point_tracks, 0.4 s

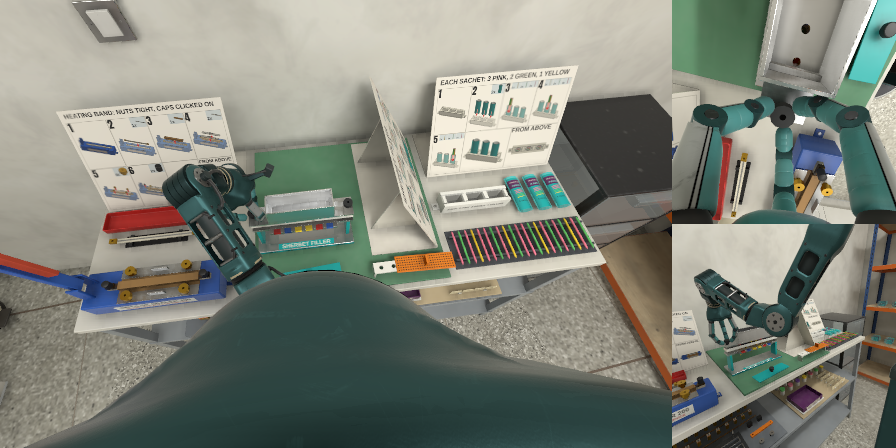R -210 -29 763, 15 42 89, -13 90 -41, 25, tips 0 -20 152, 16 9 152, -21 12 152. Base. Head -7 62. Camera 824, 0 -47 -88
0: (229.0, 186.0, 0.656)
1: (253.3, 203.5, 0.772)
2: (248.9, 219.6, 0.754)
3: (0.000, -0.020, 0.152)
4: (0.016, 0.009, 0.152)
5: (-0.021, 0.012, 0.152)
base: (0.000, 0.000, 0.000)
head: (-0.121, 1.082)

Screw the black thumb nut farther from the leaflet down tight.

0: (228.9, 182.0, 0.662)
1: (254.3, 208.1, 0.768)
2: (247.5, 214.9, 0.761)
3: (0.000, -0.007, 0.146)
4: (0.000, 0.000, 0.143)
5: (-0.003, 0.002, 0.143)
